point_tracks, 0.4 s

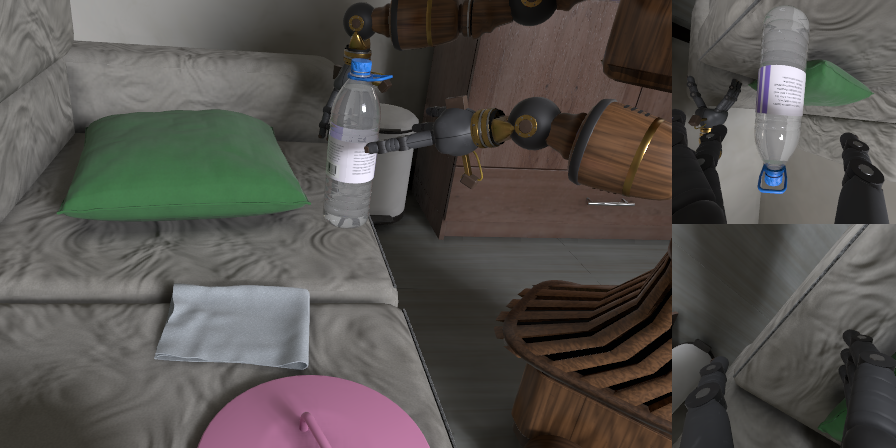R 33 -222 1328, -8 88 46, -61 32 -72, 126, tips 0 -75 145, 23 74 147, 0 74 147, -23 74 147. L 107 -148 983, -78 -1 63, -60 34 -73, 126, tips 0 76 145, 23 -102 129, 0 -74 147, -23 -102 129. Camera 514, 9 -88 -46
0: (354.6, 74.1, 1.273)
1: (367.5, 120.4, 1.381)
2: (329.6, 133.0, 1.275)
3: (0.000, -0.075, 0.145)
4: (0.023, 0.074, 0.147)
5: (0.000, 0.074, 0.147)
6: (-0.023, 0.074, 0.147)
10: (462.3, 129.7, 0.908)
11: (374.4, 146.5, 0.930)
12: (419.0, 126.8, 1.036)
13: (0.000, 0.076, 0.145)
14: (0.023, -0.102, 0.129)
15: (0.000, -0.074, 0.147)
16: (-0.023, -0.102, 0.129)

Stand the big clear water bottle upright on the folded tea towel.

0: (354.6, 73.6, 1.272)
1: (367.6, 119.9, 1.380)
2: (329.6, 132.4, 1.275)
10: (461.0, 124.8, 0.911)
11: (373.3, 140.3, 0.935)
12: (418.9, 122.8, 1.041)
15: (0.000, -0.073, 0.146)
